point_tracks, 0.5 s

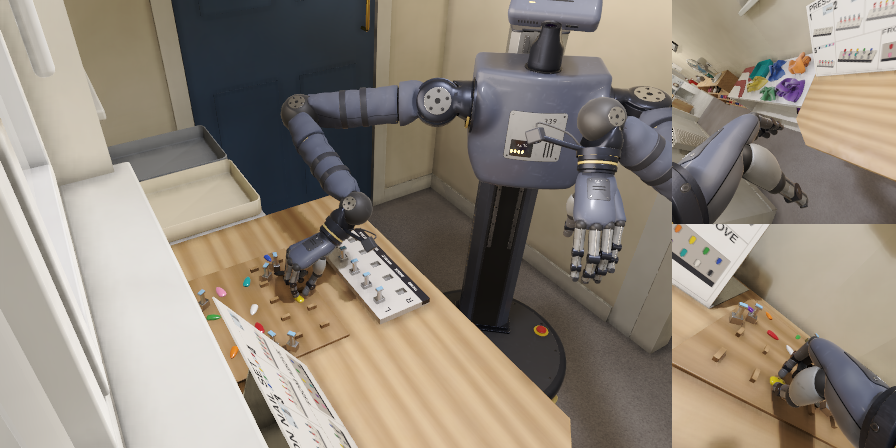R -78 150 1220, -19 85 48, -86 9 -50, 1, tips 15 35 125, 16 59 125, 6 43 74, -10 40 66, -22 39 59. L 402 47 929, 2 80 59, 18 -59 79, 96, tips 15 12 123, 21 -106 124, 4 -106 125, -13 -107 122, -28 -104 102. Base. Camera 873, -2 -80 -59
0: (309.1, 245.3, 1.162)
1: (304.2, 289.7, 1.226)
2: (295.7, 291.1, 1.215)
3: (0.015, 0.035, 0.125)
4: (0.016, 0.059, 0.125)
5: (0.006, 0.043, 0.074)
6: (-0.010, 0.040, 0.066)
7: (-0.022, 0.039, 0.059)
10: (590.8, 191.5, 0.858)
11: (567.4, 230.5, 0.975)
12: (578.3, 273.6, 0.883)
13: (0.015, 0.012, 0.123)
14: (0.021, -0.106, 0.124)
15: (0.004, -0.106, 0.125)
16: (-0.013, -0.107, 0.122)
17: (-0.028, -0.104, 0.102)
base: (0.000, 0.000, 0.000)

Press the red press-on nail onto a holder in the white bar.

0: (308.4, 237.7, 1.149)
1: (303.3, 283.0, 1.212)
2: (295.2, 284.3, 1.202)
3: (0.015, 0.042, 0.123)
4: (0.017, 0.054, 0.124)
5: (0.006, 0.043, 0.072)
6: (-0.010, 0.041, 0.065)
7: (-0.021, 0.039, 0.058)
10: (590.8, 191.5, 0.858)
11: (567.4, 230.6, 0.975)
12: (578.3, 273.7, 0.883)
